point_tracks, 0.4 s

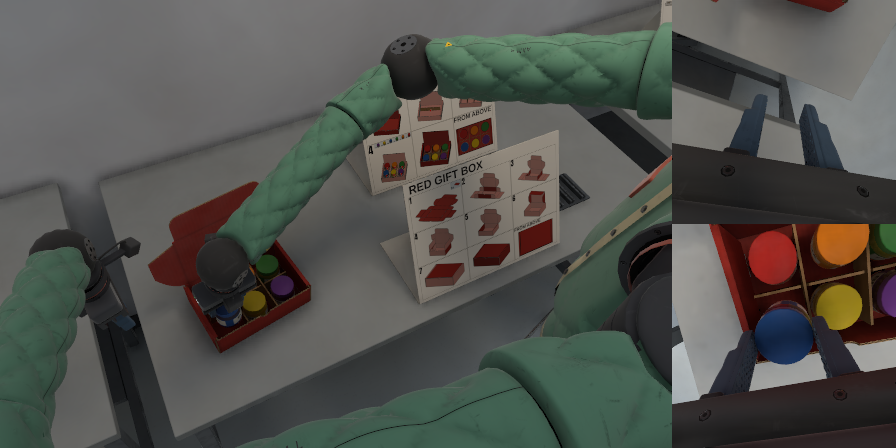R -226 164 1070, -16 46 87, 82 -44 38, 52. L -384 163 939, 8 54 84, 57 66 -48, 32. Base. Camera 1076, 4 -61 -80
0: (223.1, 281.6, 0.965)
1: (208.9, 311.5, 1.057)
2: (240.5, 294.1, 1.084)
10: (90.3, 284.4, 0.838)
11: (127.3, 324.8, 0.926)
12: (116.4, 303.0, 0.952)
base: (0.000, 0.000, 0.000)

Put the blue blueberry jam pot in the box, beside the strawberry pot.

0: (223.1, 284.8, 0.973)
1: (211.2, 313.0, 1.066)
2: (238.3, 298.0, 1.090)
10: (90.2, 284.5, 0.838)
11: (127.2, 324.9, 0.926)
12: (116.3, 303.1, 0.952)
